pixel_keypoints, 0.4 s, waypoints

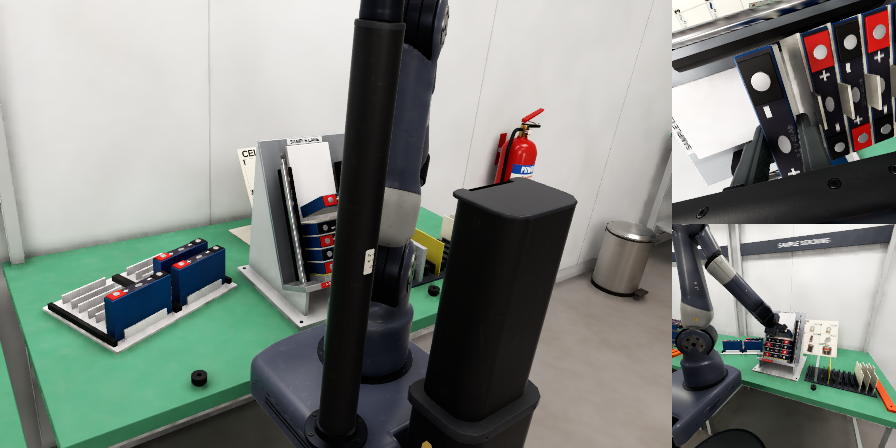R 25 -58 1240, -52 23 82, 27 96 -10, 27. Base. Camera 704, 8 -91 -40

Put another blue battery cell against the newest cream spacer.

R533443520502459517505471519
